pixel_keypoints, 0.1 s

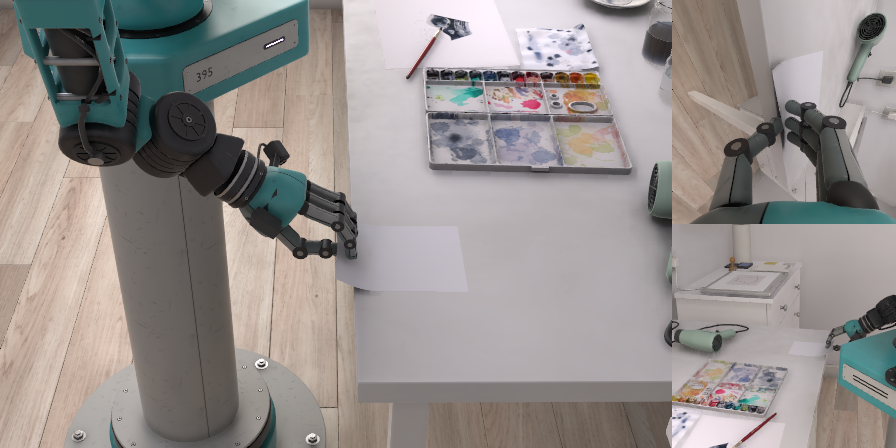R 6 23 1074, 78 51 36, 62 -60 -50, 0, tips 0 -8 121, 19 9 123, 0 7 123, -19 9 123. Camera 1441, 1 -79 -62

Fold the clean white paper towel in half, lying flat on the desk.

R422435497501530498512515498t500501500i500500500m500498499r500500500
